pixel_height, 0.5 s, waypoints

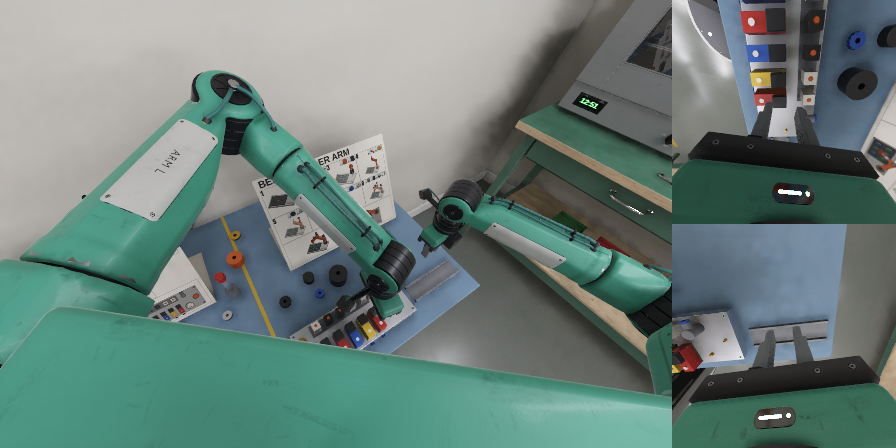R 265 604 350, 0 100 0, 82 0 58, 26. L 93 604 197, 0 100 0, -35 0 94, 33. Base. Camera 715, 0 81 59, 100 0 0

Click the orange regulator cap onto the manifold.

R429249110 L374303111 B555433501
